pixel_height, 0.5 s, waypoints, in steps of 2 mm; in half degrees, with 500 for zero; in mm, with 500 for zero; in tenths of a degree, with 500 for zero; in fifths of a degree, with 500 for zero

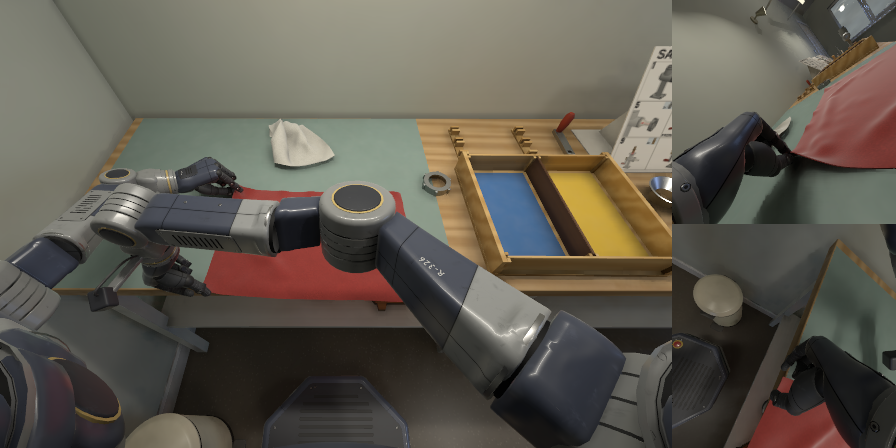R -279 543 213, 46 88 -8, -87 47 16, 20, tips 15 22 124, 15 71 125, 7 43 75, -10 40 66, -22 39 59. L -252 546 489, 55 79 27, -71 61 -34, 0, tips 15 -42 124, 17 -51 125, 6 -45 62, -11 -43 56, -22 -42 51. Base. Head 0 55. Camera 1431, 0 82 57, 100 0 0

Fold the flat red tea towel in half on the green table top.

R197293438500500500499t500500500i500500500m500500500r499500500l500500500 L236189442500500500501t505468483i507532482m500501501r500500500l501501501
